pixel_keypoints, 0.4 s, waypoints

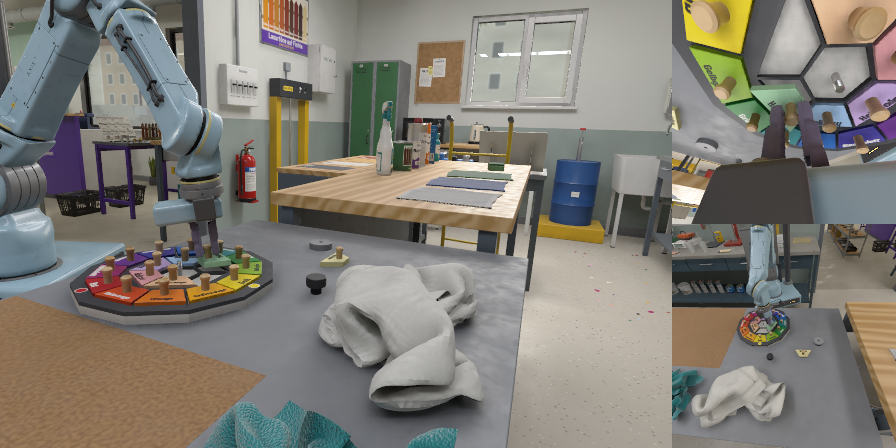R -212 39 731, 7 95 30, -95 16 -28, 14. Base. Camera 268, 3 -97 -23

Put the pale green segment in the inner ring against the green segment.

R363433501383533500366538502 B500500500
